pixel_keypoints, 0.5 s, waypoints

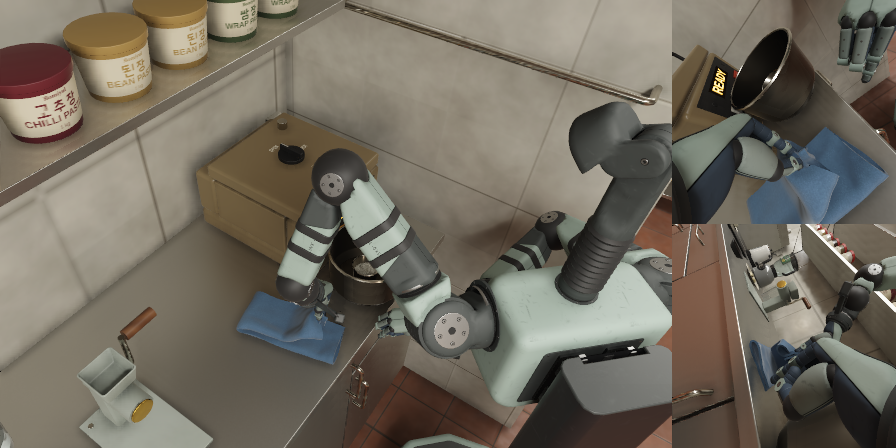R 106 255 1212, -57 44 70, -82 -21 -53, 0, tips 18 37 68, 14 40 105, 5 37 63, -8 34 56. L -35 202 1198, -7 76 65, -35 59 -73, 0, tips 14 -29 105, 16 -45 106, 5 -38 53, -8 -36 47. Camera 1086, 5 -71 -71

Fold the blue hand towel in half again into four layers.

R579639500t500500501i500499500m500500500r500500501 L494597518489654516492644516t500481493i501518492m500500500r500500500
